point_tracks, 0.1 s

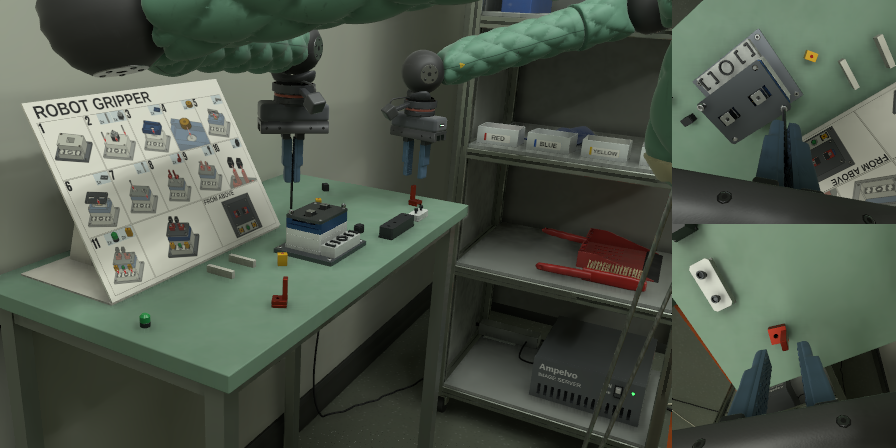R 168 -113 1467, -4 95 31, -76 -23 60, 26. L -74 -83 1149, -4 95 32, -97 3 -23, 3. Base. Camera 1224, 4 -95 -32
0: (418.4, 114.0, 1.429)
1: (422.9, 172.1, 1.453)
2: (404.9, 168.1, 1.481)
10: (292.4, 101.5, 1.111)
11: (283.9, 173.6, 1.146)
12: (297.7, 173.4, 1.151)
base: (0.000, 0.000, 0.000)

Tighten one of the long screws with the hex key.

0: (418.4, 114.1, 1.429)
1: (422.9, 172.2, 1.453)
2: (405.0, 168.1, 1.481)
10: (292.4, 99.6, 1.110)
11: (286.0, 172.4, 1.141)
12: (295.8, 170.9, 1.154)
